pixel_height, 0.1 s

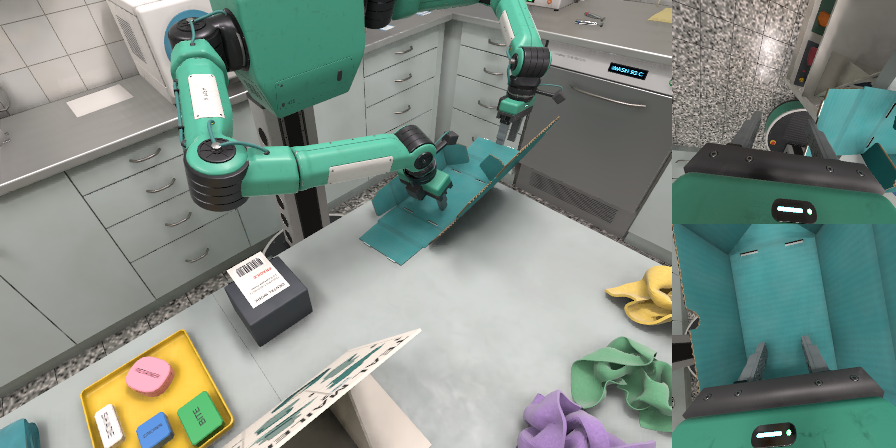R 174 608 707, 30 91 29, 69 0 -72, 50. L 420 606 937, -11 99 -10, -71 -15 -69, 65. Camera 625, -7 68 73, 100 10 0

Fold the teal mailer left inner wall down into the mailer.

R431203006500500501501 L505135038500500500501
